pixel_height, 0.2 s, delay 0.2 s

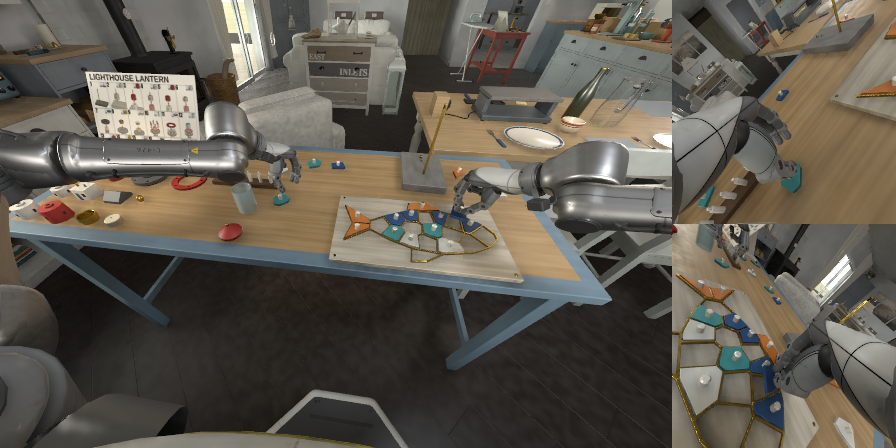R 326 383 434, -9 98 17, -54 -19 82, 2, tips 17 40 134, 26 57 135, 7 60 135, -11 47 60. L -138 380 539, 3 100 5, -50 6 -86, 35, tips 14 -25 134, 25 -76 135, 7 -77 136, -11 -43 71. Base. Head 7 45. Camera 442, 0 71 70, 100 0 0

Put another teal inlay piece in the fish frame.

R459212043500499500498t499512496i498494498m500494497r500499500 L277186040501481500501t499501500i500499501m500500500r500500499 B500500500
